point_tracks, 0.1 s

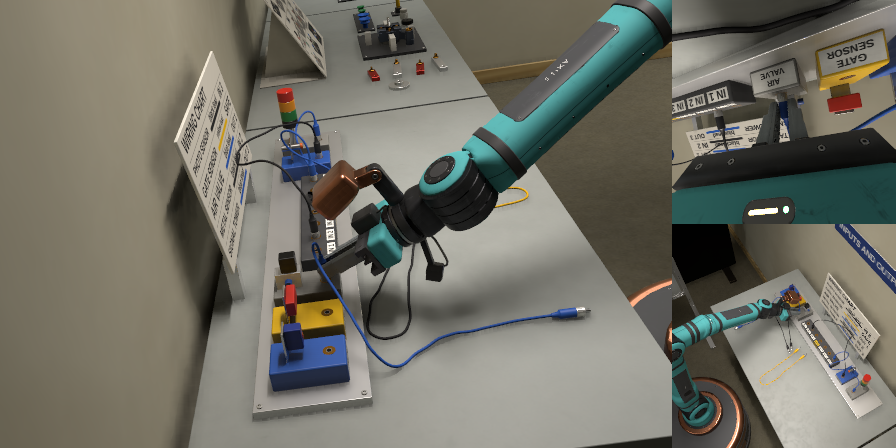R -11 62 1013, -77 47 42, -14 52 -84, 12. Camera 627, -14 -85 -50
0: (394.0, 226.7, 0.963)
1: (329.3, 259.0, 1.027)
2: (326.0, 271.6, 1.000)

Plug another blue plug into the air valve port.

0: (393.8, 226.2, 0.963)
1: (328.6, 261.0, 1.021)
2: (326.5, 268.8, 1.005)
